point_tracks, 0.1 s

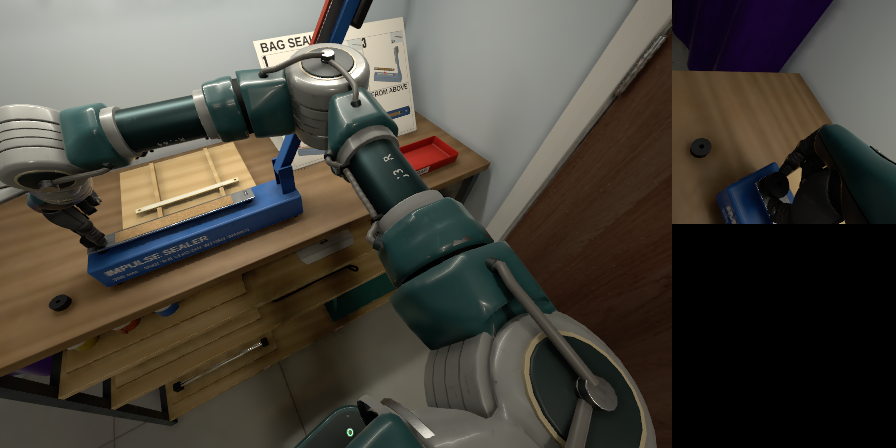R -418 21 464, -1 65 76, -89 -35 29, 13, tips 13 28 124, 15 68 125, 6 45 64, -10 42 57, -22 41 52. Base. Camera 471, 0 -64 -77
0: (30.0, 181.3, 0.373)
1: (95.7, 238.9, 0.459)
2: (83.5, 231.8, 0.469)
3: (0.013, 0.028, 0.124)
4: (0.015, 0.068, 0.125)
5: (0.006, 0.045, 0.064)
6: (-0.010, 0.042, 0.057)
7: (-0.022, 0.041, 0.052)
base: (0.000, 0.000, 0.000)

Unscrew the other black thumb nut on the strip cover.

0: (29.5, 182.0, 0.373)
1: (90.9, 242.5, 0.455)
2: (88.2, 229.1, 0.474)
3: (0.013, 0.026, 0.124)
4: (0.015, 0.069, 0.125)
5: (0.006, 0.044, 0.063)
6: (-0.011, 0.042, 0.057)
7: (-0.021, 0.041, 0.052)
